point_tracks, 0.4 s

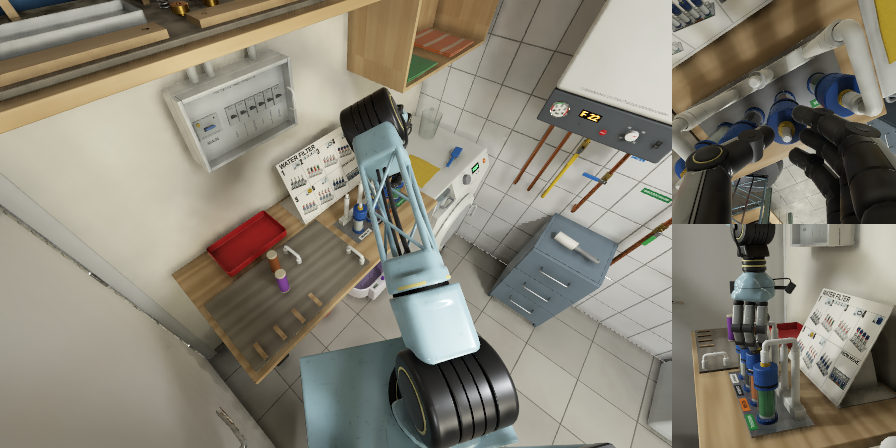R 221 -189 1246, 1 62 78, 97 -21 16, 30, tips 0 -24 175, 30 18 177, 0 29 178, -30 18 177. Camera 1045, 0 -62 -78
0: (390.2, 157.0, 1.152)
1: (380.8, 180.3, 1.243)
2: (391.7, 178.2, 1.250)
3: (0.000, -0.024, 0.175)
4: (0.030, 0.018, 0.177)
5: (0.000, 0.029, 0.178)
6: (-0.030, 0.018, 0.177)

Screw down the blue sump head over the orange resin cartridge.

0: (391.0, 157.1, 1.151)
1: (384.6, 182.6, 1.232)
2: (389.2, 176.3, 1.256)
3: (0.000, -0.024, 0.176)
4: (0.030, 0.021, 0.178)
5: (0.000, 0.025, 0.178)
6: (-0.030, 0.020, 0.178)
